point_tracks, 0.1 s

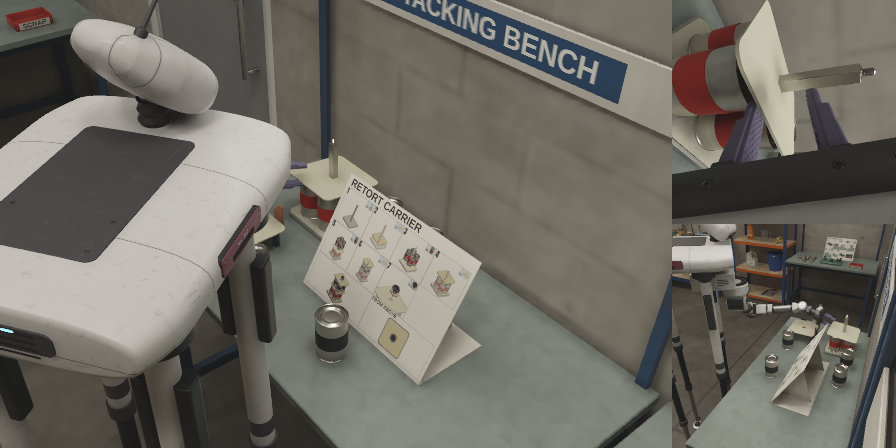R -94 -130 1977, 88 -10 46, 17 -84 -51, 42. Base. Camera 2040, 0 -80 -60
0: (256.6, 176.5, 1.921)
1: (297.4, 183.3, 1.992)
2: (300.9, 162.7, 1.961)
base: (0.000, 0.000, 0.000)

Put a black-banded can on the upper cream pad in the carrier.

0: (256.6, 176.4, 1.921)
1: (297.1, 184.8, 1.995)
2: (301.2, 161.0, 1.958)
